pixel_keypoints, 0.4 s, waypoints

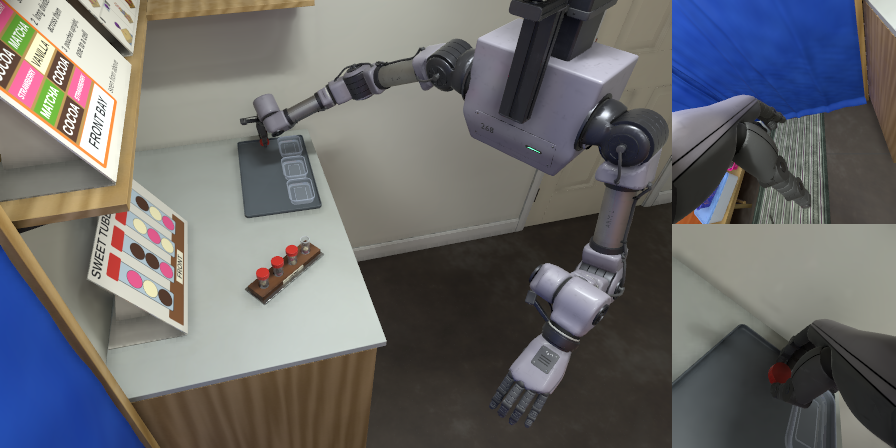R -264 -307 1747, 0 72 70, -24 -68 70, 26, tips 14 26 124, 22 67 126, 5 67 125, -11 40 59, -27 38 54. L 354 324 939, 0 72 70, 72 -48 50, 96, tips 15 12 123, 26 -105 124, 5 -106 125, -16 -106 122, -40 -102 103. Base. Camera 1040, 0 -72 -70

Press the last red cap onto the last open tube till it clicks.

R424331494429377497427370491t504524492i499485496m500490496r500502497l500501498 L694695500 B500500500
